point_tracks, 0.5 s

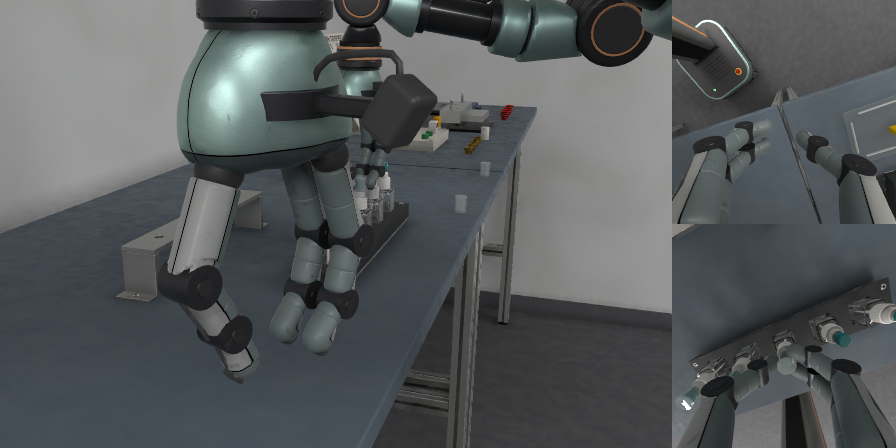R 30 -62 969, -1 96 28, 62 -22 75, 9, tips 0 -13 145, 12 11 146, -12 14 146. L -32 54 354, 0 96 28, -64 21 -74, 26, tips 0 22 146, 12 -21 146, -12 -21 147. Base. Camera 1164, 0 -96 -28
0: (357.9, 88.6, 0.935)
1: (350.3, 179.2, 0.959)
2: (362.9, 175.6, 0.980)
3: (0.000, -0.013, 0.145)
4: (0.012, 0.011, 0.146)
5: (-0.012, 0.014, 0.146)
10: (265.9, 88.1, 0.320)
11: (237.5, 346.9, 0.337)
12: (302.3, 316.9, 0.371)
13: (0.000, 0.022, 0.146)
14: (0.012, -0.021, 0.146)
15: (-0.012, -0.021, 0.147)
base: (0.000, 0.000, 0.000)

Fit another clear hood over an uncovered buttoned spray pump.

0: (357.7, 96.4, 0.938)
1: (352.0, 186.0, 0.964)
2: (360.8, 183.4, 0.979)
3: (0.000, 0.007, 0.135)
4: (0.012, -0.003, 0.140)
5: (-0.012, -0.005, 0.138)
10: (266.0, 87.9, 0.320)
11: (237.5, 346.9, 0.337)
12: (302.7, 316.7, 0.371)
13: (0.000, 0.022, 0.145)
